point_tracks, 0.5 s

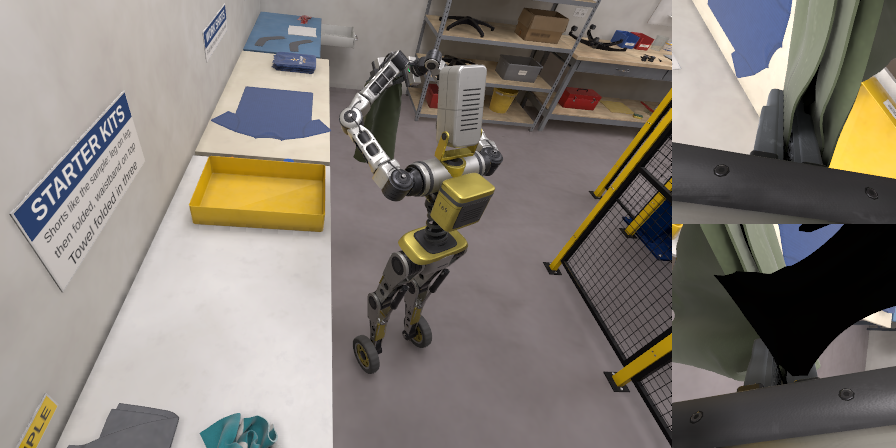R 252 -625 1627, -63 11 77, -23 -97 -5, 6. L 143 -598 1577, -44 5 90, 23 97 6, 4. Base. Camera 2010, 11 -72 -68
0: (414.3, 68.6, 1.534)
1: (393.3, 83.3, 1.627)
2: (391.9, 77.4, 1.626)
10: (384.3, 70.2, 1.469)
11: (369.3, 84.8, 1.577)
12: (368.0, 79.3, 1.576)
base: (0.000, 0.000, 0.000)

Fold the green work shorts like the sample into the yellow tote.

0: (414.3, 68.5, 1.534)
1: (393.2, 82.9, 1.627)
2: (392.0, 77.4, 1.626)
10: (384.3, 70.2, 1.469)
11: (369.2, 85.0, 1.578)
12: (367.9, 79.2, 1.576)
base: (0.150, 0.000, 0.001)
